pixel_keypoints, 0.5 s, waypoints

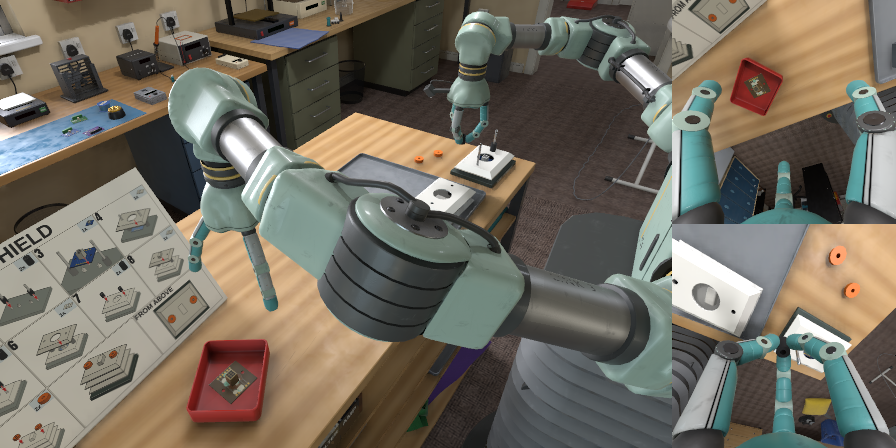R 312 -216 1084, 4 78 63, 64 -50 58, 11, tips 0 -14 146, 11 5 147, -12 7 146. L -123 57 635, 5 78 62, 54 -55 64, 142, tips 0 82 147, 71 -41 147, -71 -41 147. Base. Camera 655, -5 -78 -62

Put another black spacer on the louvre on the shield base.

R653291509643363511647358505t500506497i492496496m508496495 L398456500 B500500500
